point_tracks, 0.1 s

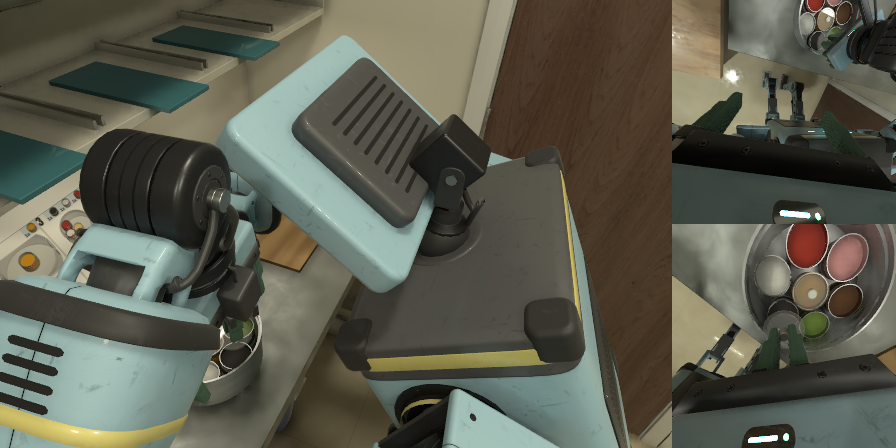R -168 172 752, -4 78 63, -61 -51 60, 13. L -108 110 460, 3 64 77, 33 -73 60, 110. Base. Camera 1582, 4 -78 -63
0: (223.3, 276.5, 0.677)
1: (236.7, 335.0, 0.742)
2: (227.2, 321.9, 0.762)
10: (195.1, 264.5, 0.367)
11: (254.5, 280.2, 0.498)
12: (193.0, 395.0, 0.421)
base: (0.000, 0.000, 0.000)

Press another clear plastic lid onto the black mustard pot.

0: (223.4, 277.2, 0.676)
1: (235.8, 334.5, 0.743)
2: (228.1, 323.8, 0.759)
10: (195.5, 263.8, 0.367)
11: (254.8, 279.7, 0.498)
12: (193.2, 394.5, 0.420)
